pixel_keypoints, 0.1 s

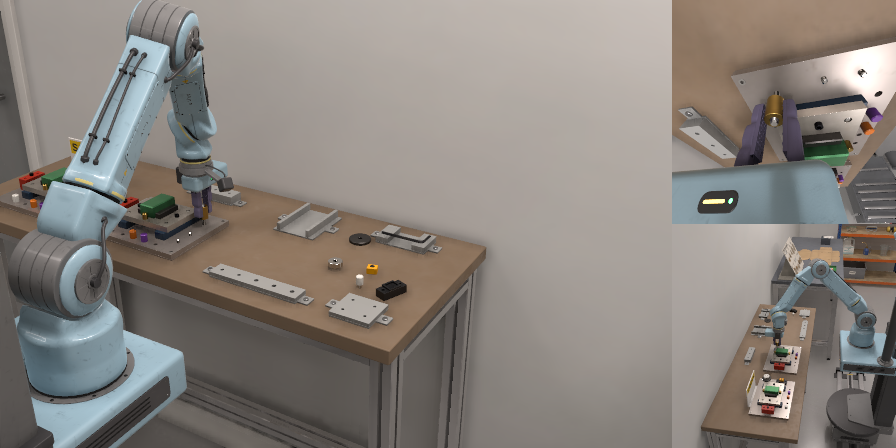R -285 -28 1655, 1 90 43, -50 38 -78, 19. Base. Camera 743, 0 -90 -43

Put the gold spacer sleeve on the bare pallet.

R359404502367481497361486506
